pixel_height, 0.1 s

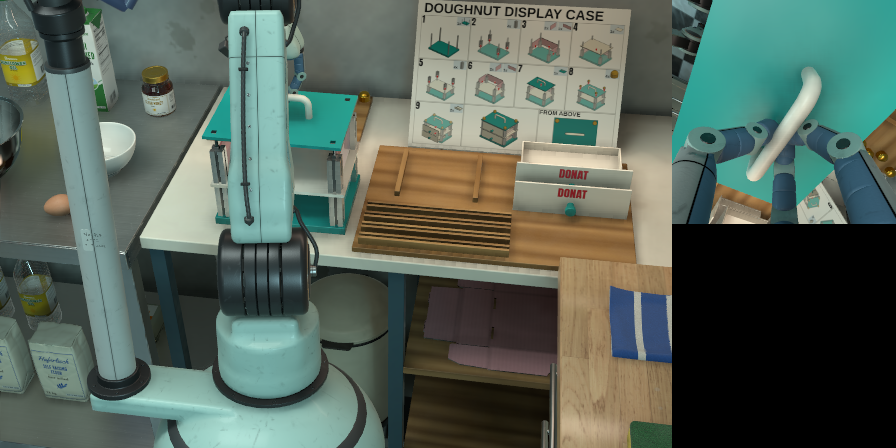R -128 856 1473, 0 100 -1, 19 1 98, 0, tips 0 -13 145, 5 3 145, -4 3 145. Base. Camera 1088, -2 61 79, 100 3 0

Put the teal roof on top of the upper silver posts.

R281098227498499499540t500530479i466481465m535480463
